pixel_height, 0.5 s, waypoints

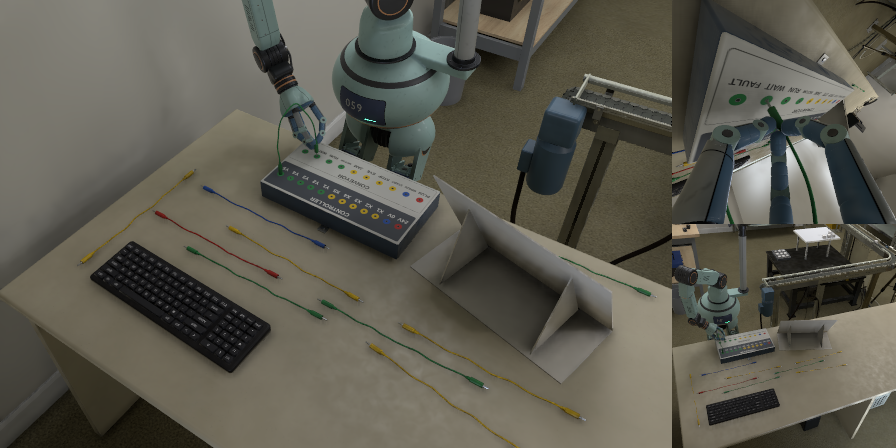R -60 1040 1324, 46 67 -58, 64 -70 -31, 8, tips 0 -19 148, 10 0 142, -6 -4 140. Base. Camera 1147, 0 71 70, 100 0 0

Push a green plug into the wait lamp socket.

R314141105500500500502t500503499i482495489m517497488 B500500500
